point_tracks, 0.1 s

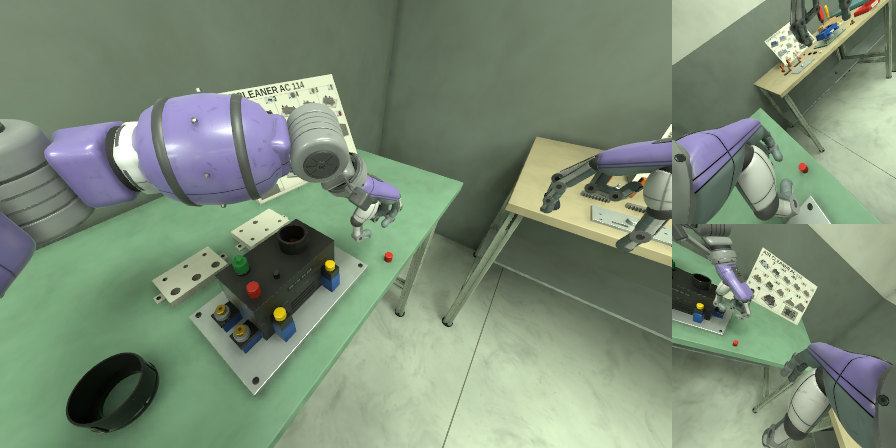R 349 -4 332, 0 75 66, -44 -59 68, 75, tips 15 2 124, 24 92 125, 6 91 125, -10 40 66. L 73 16 449, 2 75 66, -80 41 -44, 16, tips 17 -25 107, 17 -69 108, 6 -43 74, -10 -40 66. Base. Head 0 41. Camera 1268, 0 -75 -66
0: (664.3, 133.7, 0.253)
1: (629.3, 241.9, 0.300)
2: (550.2, 201.9, 0.364)
3: (0.015, 0.002, 0.124)
4: (0.024, 0.092, 0.125)
5: (0.006, 0.091, 0.125)
6: (-0.010, 0.040, 0.066)
10: (380.7, 175.3, 0.370)
11: (366.8, 235.5, 0.441)
12: (380.9, 227.3, 0.457)
13: (0.017, -0.025, 0.107)
14: (0.017, -0.069, 0.108)
15: (0.006, -0.043, 0.074)
16: (-0.010, -0.040, 0.066)
base: (0.000, 0.000, 0.000)
head: (0.002, 0.720)

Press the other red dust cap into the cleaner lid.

0: (663.9, 134.0, 0.253)
1: (629.0, 242.1, 0.300)
2: (549.9, 202.0, 0.364)
5: (0.006, 0.092, 0.125)
10: (395.6, 185.5, 0.405)
11: (381.2, 239.9, 0.476)
12: (392.1, 230.9, 0.495)
15: (0.006, -0.044, 0.073)
